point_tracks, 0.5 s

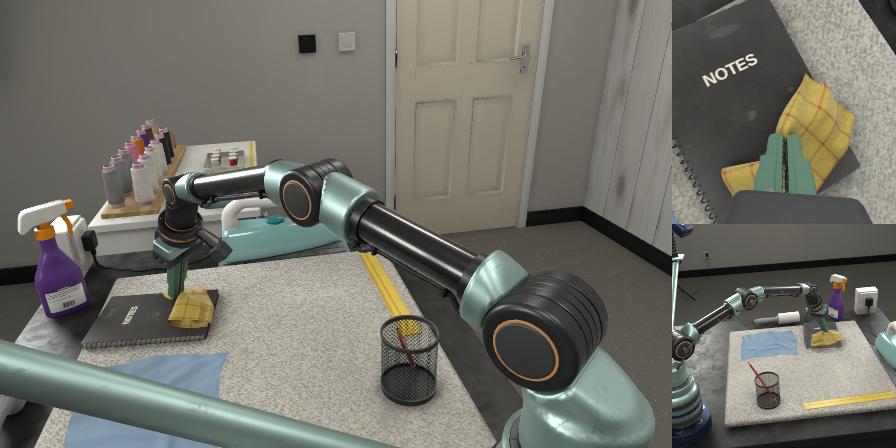R -292 119 885, -25 74 63, 49 -46 74, 2. Camera 1293, -4 -91 -40
0: (178.4, 241.6, 0.809)
1: (170.5, 291.8, 0.877)
2: (179.4, 285.0, 0.893)

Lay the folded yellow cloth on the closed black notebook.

0: (153.9, 256.2, 0.790)
1: (145.7, 307.6, 0.854)
2: (155.5, 299.3, 0.873)
